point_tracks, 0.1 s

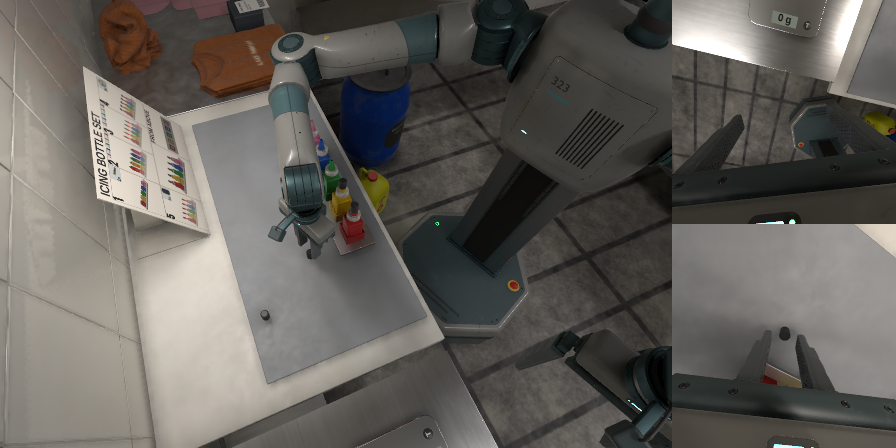R -65 57 895, -2 49 87, -70 -63 34, 38. L 333 252 529, -2 49 87, -69 -64 34, 128. Base. Camera 876, 2 -49 -87
0: (305.9, 222.0, 0.791)
1: (316.5, 253.9, 0.885)
2: (300.6, 238.5, 0.905)
10: (623.5, 389.7, 0.424)
11: (520.9, 358.1, 0.555)
12: (613.8, 440.4, 0.504)
base: (0.000, 0.000, 0.000)

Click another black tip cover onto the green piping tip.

0: (306.0, 223.9, 0.799)
1: (316.5, 255.3, 0.893)
2: (300.7, 240.1, 0.913)
10: (623.4, 389.5, 0.425)
11: (520.9, 358.0, 0.555)
12: (613.7, 440.2, 0.504)
